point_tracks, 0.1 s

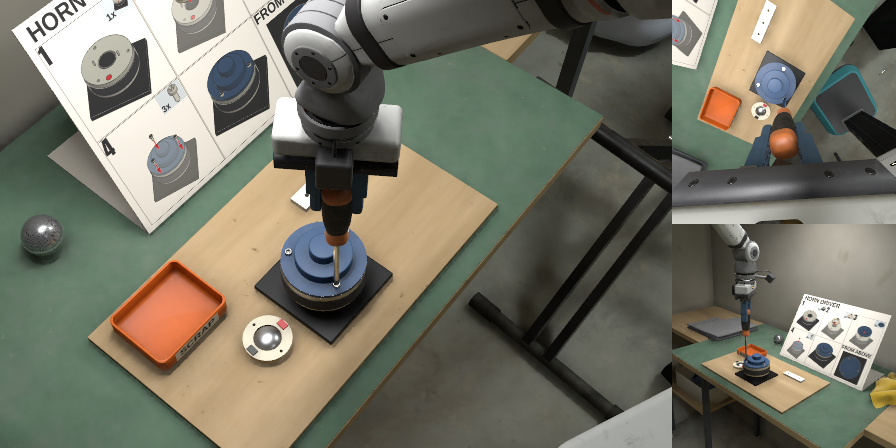R 1 -26 919, -1 54 84, 100 8 -4, 29. Camera 1014, 1 -54 -84
0: (336.8, 119.2, 0.818)
1: (311.1, 194.8, 0.920)
2: (360.8, 198.5, 0.918)

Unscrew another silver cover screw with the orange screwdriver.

0: (337.3, 121.6, 0.819)
1: (327.1, 202.6, 0.918)
2: (345.7, 194.7, 0.923)
